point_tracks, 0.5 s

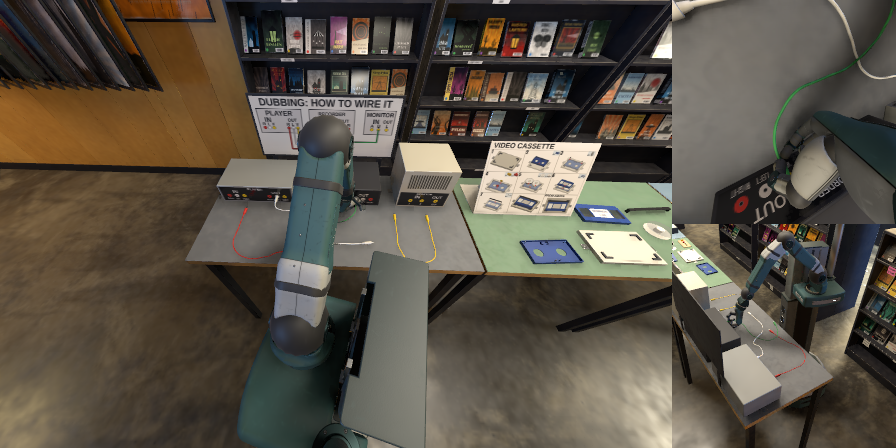R 86 -86 984, 63 -10 77, -67 44 60, 0, tips 20 35 106, 19 53 107, 7 45 63. Base. Head -75 52. Camera 750, 0 -62 -78
0: (337.7, 204.4, 0.891)
1: (356.3, 202.4, 0.978)
2: (353.0, 204.6, 0.990)
3: (0.020, 0.035, 0.106)
4: (0.019, 0.053, 0.107)
5: (0.007, 0.045, 0.063)
base: (0.000, 0.000, 0.000)
head: (-1.302, 0.899)

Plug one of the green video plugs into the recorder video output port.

0: (338.3, 202.8, 0.897)
1: (356.6, 200.8, 0.984)
2: (353.4, 203.1, 0.996)
3: (0.018, 0.041, 0.103)
4: (0.020, 0.048, 0.104)
head: (-1.299, 0.899)
